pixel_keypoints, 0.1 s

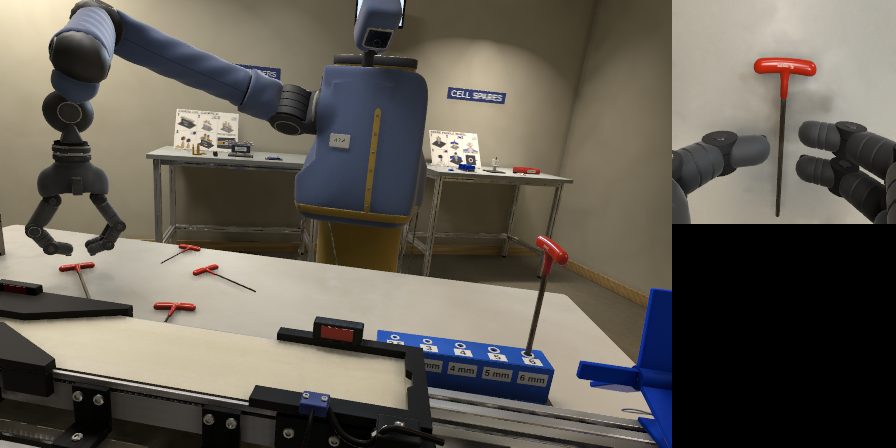R -495 55 791, -8 96 25, 80 -9 60, 20, tips 0 -22 159, 15 20 160, -15 21 160. Base. Camera 1087, 8 -97 -25

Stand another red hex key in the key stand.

R240467504235559506255555502t500500500i500500500m500500500 B500500500
